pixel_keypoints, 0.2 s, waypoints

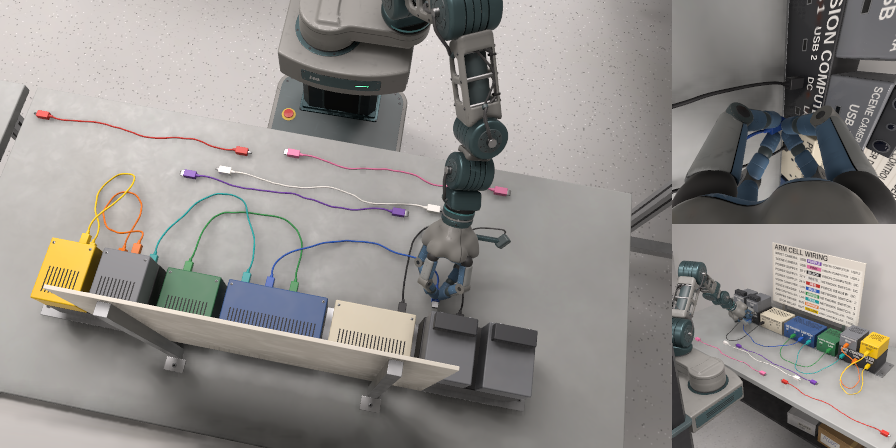R 204 137 1210, -14 89 43, -76 18 -63, 8, tips 0 -19 155, 9 0 151, 0 8 151, -20 0 156. Base. Camera 1248, 1 -34 -94

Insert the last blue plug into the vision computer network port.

R614534499602609497595613501t500522487i477500482m500476482r537501474 B500500500
